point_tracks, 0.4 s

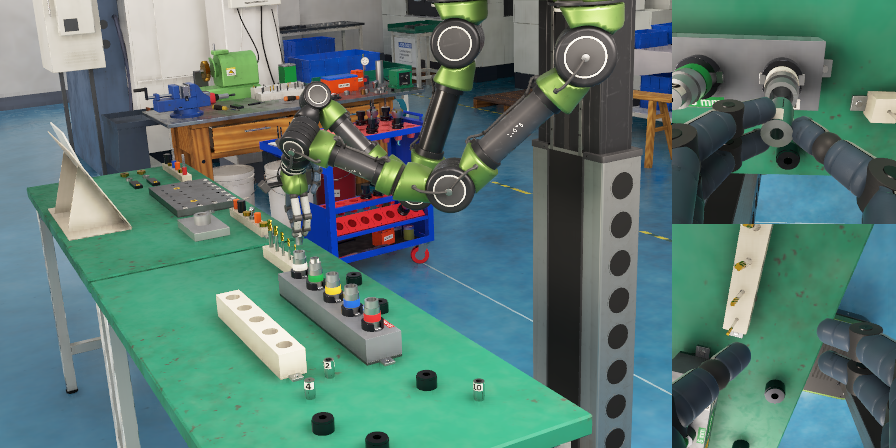R -87 -87 2279, 6 95 29, 67 -26 69, 42, tips 0 -30 145, 12 29 147, -12 29 147. L -90 11 2071, 7 96 29, -38 -24 89, 10, tips 0 12 145, 12 -14 146, -12 -15 146. Base. Camera 781, -6 -95 -29
0: (297.5, 143.0, 2.244)
1: (292.4, 191.9, 2.258)
2: (309.4, 186.3, 2.301)
3: (0.000, -0.030, 0.145)
4: (0.012, 0.029, 0.147)
5: (-0.012, 0.029, 0.147)
10: (292.1, 177.5, 2.037)
11: (294.1, 226.1, 2.085)
12: (298.4, 229.3, 2.058)
13: (0.000, 0.012, 0.145)
14: (0.012, -0.014, 0.146)
15: (-0.012, -0.015, 0.146)
base: (0.000, 0.000, 0.000)

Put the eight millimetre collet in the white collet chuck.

0: (297.7, 142.9, 2.243)
1: (292.5, 191.8, 2.257)
2: (309.7, 186.2, 2.300)
4: (0.012, 0.030, 0.147)
10: (291.7, 181.7, 2.040)
11: (294.3, 230.5, 2.084)
12: (297.2, 232.7, 2.066)
13: (0.000, 0.006, 0.143)
14: (0.012, -0.009, 0.144)
15: (-0.012, -0.007, 0.143)
